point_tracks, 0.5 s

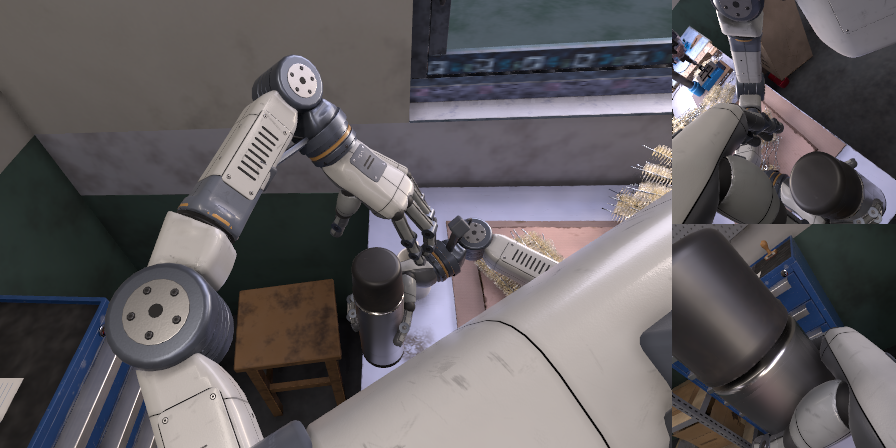R 60 164 684, -37 88 -31, -90 -25 35, 56, tips 15 5 126, 21 75 124, 4 76 125, -12 82 122, -28 88 109. L 55 23 563, 10 65 75, -90 -26 34, 96, tips 15 12 123, 21 -106 124, 4 -106 125, -13 -107 122, -28 -104 102. Camera 830, -10 -66 -74
0: (397.2, 258.3, 0.721)
1: (395.7, 334.9, 0.671)
2: (351.0, 318.8, 0.697)
3: (0.015, 0.005, 0.126)
4: (0.021, 0.075, 0.124)
5: (0.004, 0.076, 0.125)
6: (-0.012, 0.082, 0.122)
7: (-0.028, 0.088, 0.109)
10: (374.2, 172.4, 0.473)
11: (336.6, 228.9, 0.583)
12: (420.0, 253.4, 0.543)
13: (0.015, 0.012, 0.123)
14: (0.021, -0.106, 0.124)
15: (0.004, -0.106, 0.125)
16: (-0.013, -0.107, 0.122)
17: (-0.028, -0.104, 0.102)

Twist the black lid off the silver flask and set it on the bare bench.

0: (396.9, 258.1, 0.720)
1: (390.6, 333.0, 0.672)
2: (354.6, 319.9, 0.693)
3: (0.017, 0.044, 0.123)
4: (0.021, 0.052, 0.119)
5: (0.004, 0.062, 0.121)
6: (-0.012, 0.075, 0.121)
7: (-0.028, 0.084, 0.110)
10: (374.2, 202.8, 0.502)
11: (338.4, 251.1, 0.612)
12: (417.6, 275.9, 0.572)
